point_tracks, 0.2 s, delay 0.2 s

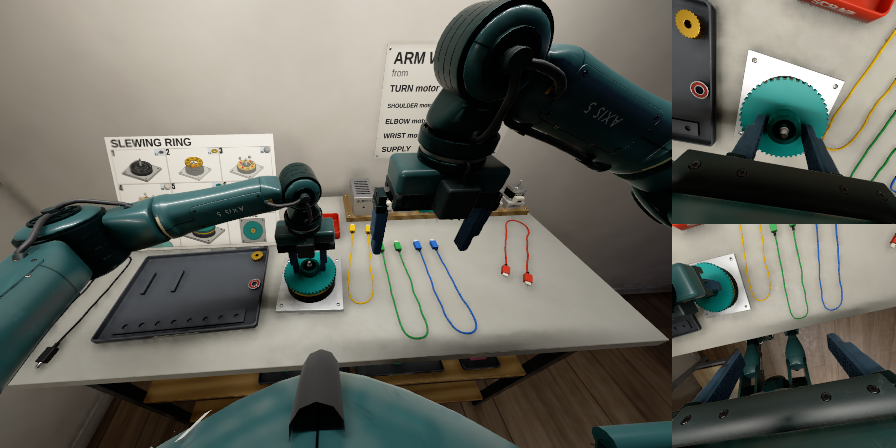R 116 25 315, 0 75 66, 100 -4 4, 110. L -59 94 514, 0 75 66, 100 -6 7, 49. Base. Camera 482, 0 -75 -66
0: (447.3, 159.6, 0.236)
1: (372.2, 242.7, 0.313)
2: (465.0, 238.9, 0.318)
10: (303.7, 225.0, 0.435)
11: (324.0, 263.7, 0.516)
12: (293.2, 265.9, 0.512)
base: (0.000, 0.000, 0.000)

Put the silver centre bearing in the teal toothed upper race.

0: (447.4, 159.4, 0.236)
1: (372.3, 242.7, 0.312)
2: (465.0, 238.9, 0.318)
10: (303.7, 224.4, 0.433)
11: (323.5, 263.2, 0.515)
12: (293.6, 265.4, 0.510)
